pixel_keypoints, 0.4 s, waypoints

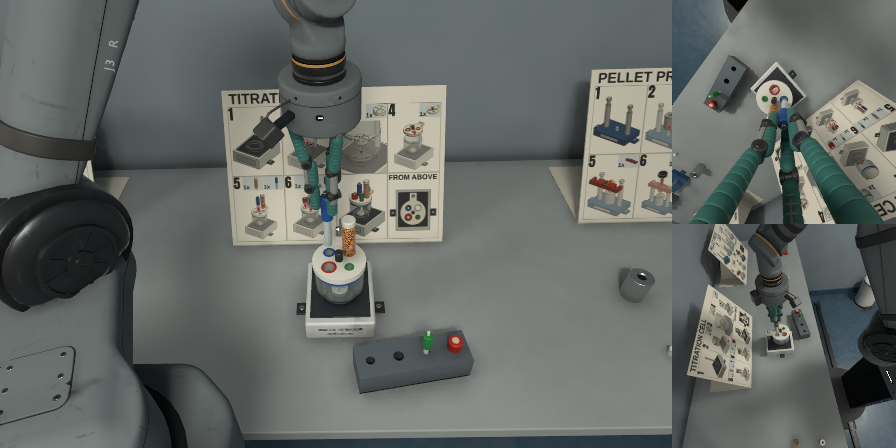R -14 -34 711, 3 73 69, -100 2 2, 16. Base. Camera 702, -3 -73 -69

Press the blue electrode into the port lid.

R486364506499467505480468505 B500500500
